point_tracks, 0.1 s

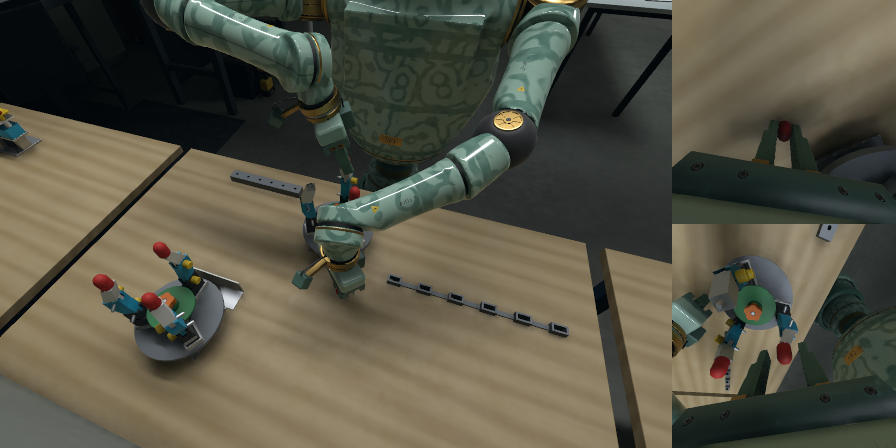R 18 -129 624, 32 53 78, -17 -78 60, 40. L 10 136 656, 2 62 78, -43 -70 57, 18. Base. Camera 615, -2 -62 -79
0: (322.9, 110.4, 0.530)
1: (346.8, 169.1, 0.606)
2: (341.2, 149.8, 0.642)
10: (339.4, 256.6, 0.562)
11: (335.8, 279.8, 0.667)
12: (343.7, 294.5, 0.645)
base: (0.000, 0.000, 0.000)

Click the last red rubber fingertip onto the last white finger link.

0: (322.7, 110.5, 0.530)
1: (346.7, 169.2, 0.606)
2: (341.1, 149.9, 0.641)
10: (339.4, 256.5, 0.561)
11: (337.6, 283.0, 0.661)
12: (341.8, 291.0, 0.650)
